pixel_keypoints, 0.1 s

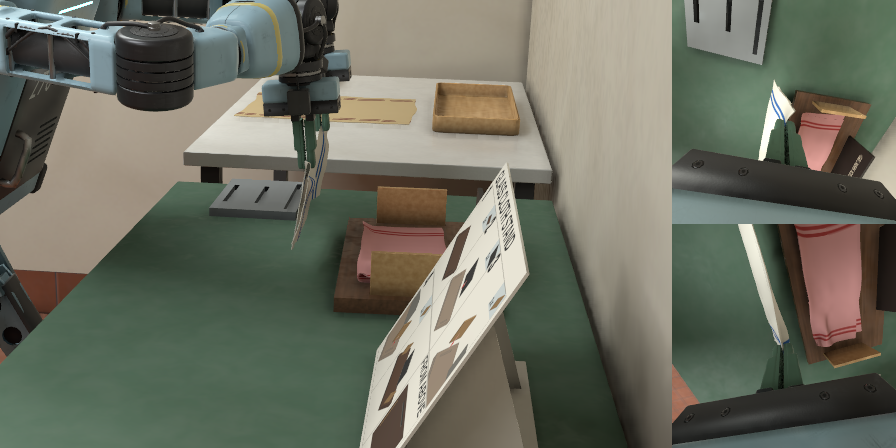R -44 -97 1694, 7 96 28, 99 -4 -11, 3. L -24 -172 1918, 8 96 27, 99 -5 -12, 2. Base. Camera 579, 3 -96 -29

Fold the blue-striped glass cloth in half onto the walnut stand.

R487294491496413490512407490 L498251492521351491507356492 B500500500
